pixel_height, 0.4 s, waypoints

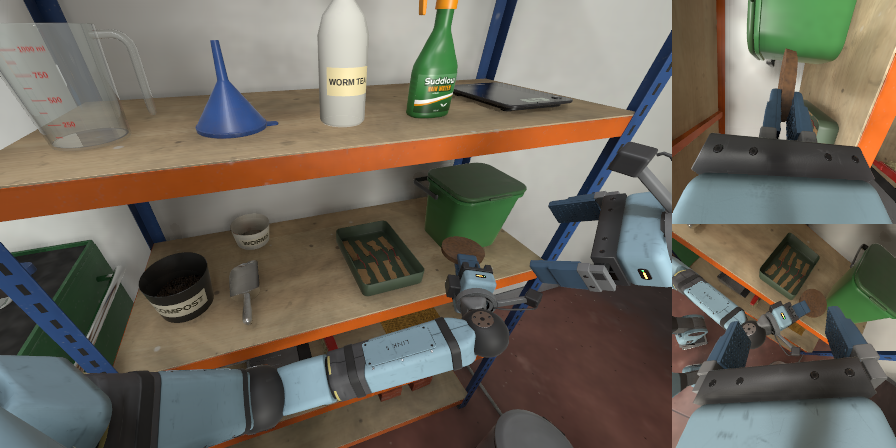R 296 239 295, -51 57 65, 53 -39 76, 94. L 285 431 451, 20 0 98, 0 100 0, 11. Camera 558, 0 58 81, 100 0 0

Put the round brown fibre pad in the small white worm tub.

R559231333 L466258141500500500490
